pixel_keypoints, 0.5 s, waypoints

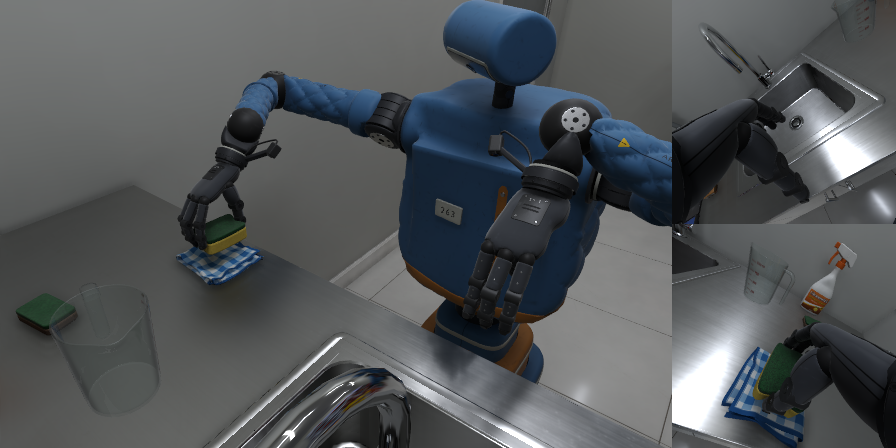R -228 19 951, 7 94 33, -70 28 -66, 77, tips 17 0 124, 28 93 125, 6 94 124, -17 91 121. L 212 86 633, 1 86 51, 63 -40 67, 96, tips 17 13 122, 29 -106 123, 6 -107 125, -18 -107 121. Camera 563, -1 -86 -51

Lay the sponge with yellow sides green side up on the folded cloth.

R374430509400508504365527515t500506501i500498501m500498500r500498500 L676478499677567499641632499
